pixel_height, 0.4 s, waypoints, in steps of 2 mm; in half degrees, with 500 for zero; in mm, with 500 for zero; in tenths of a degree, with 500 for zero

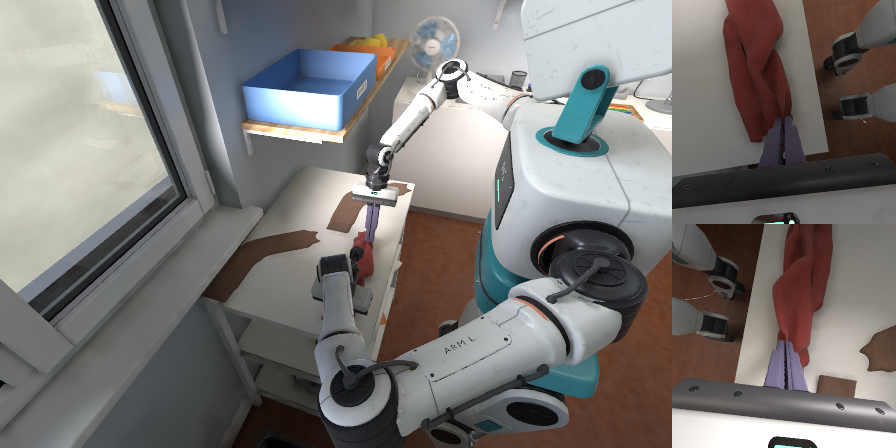R 88 717 748, -9 95 -30, -96 0 29, 2. L 11 743 484, 9 97 24, 93 0 -36, 4. Base. Camera 1545, -2 66 75, 100 2 0

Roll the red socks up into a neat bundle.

R369235416500500500498 L347307419499500499502 B500500500
